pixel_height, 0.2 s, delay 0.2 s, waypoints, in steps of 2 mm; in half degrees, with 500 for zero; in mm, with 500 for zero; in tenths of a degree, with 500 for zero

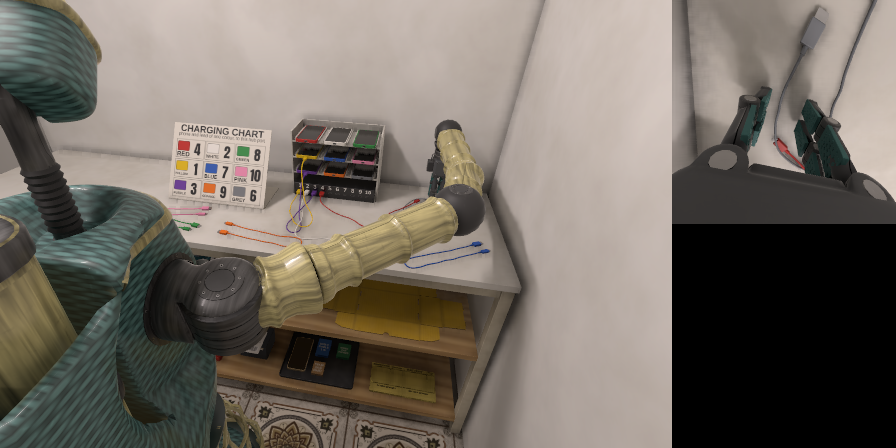R 381 601 1158, 0 100 0, -20 0 -98, 43. Base. Camera 1392, 1 54 84, 100 -3 0

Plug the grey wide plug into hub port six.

R447191404500500500506 B500500500
